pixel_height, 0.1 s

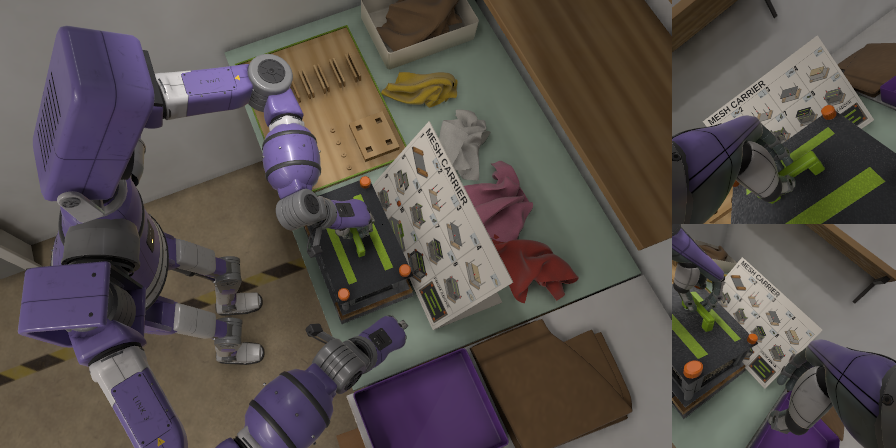R 32 1145 175, 0 100 0, 81 0 59, 36, tips 15 21 124, 23 72 125, 7 73 125, -10 40 66. L -17 1203 427, 2 100 -1, -94 1 -33, 10, tips 15 -35 124, 24 -60 125, 7 -60 125, -10 -44 55. Base. Camera 1414, -5 94 35, 100 5 0

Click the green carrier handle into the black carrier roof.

R379338269500500500501t500500500i500500500m500500500r500500499 L354232209500500500490t501477490i498510496m499512494r500501500 B500500500
